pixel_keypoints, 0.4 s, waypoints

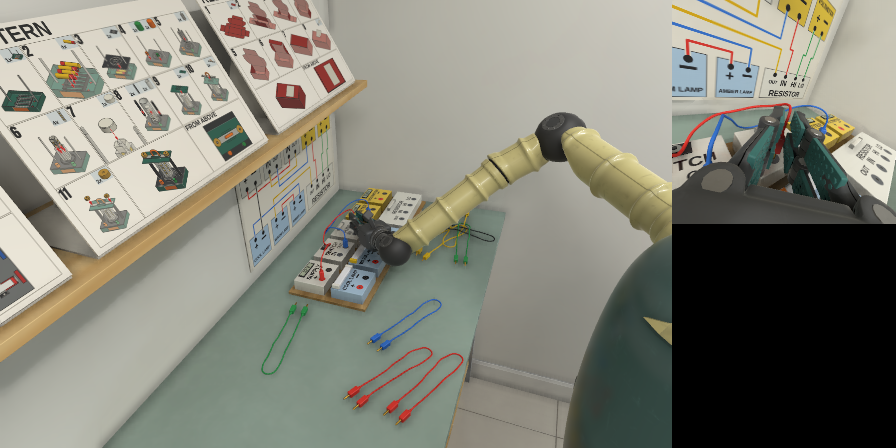R 63 -9 1456, -40 -34 85, 91 -25 33, 11. Base. Camera 1647, -6 -86 -51

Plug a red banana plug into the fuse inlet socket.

R538519504517499505523496503 B500500500
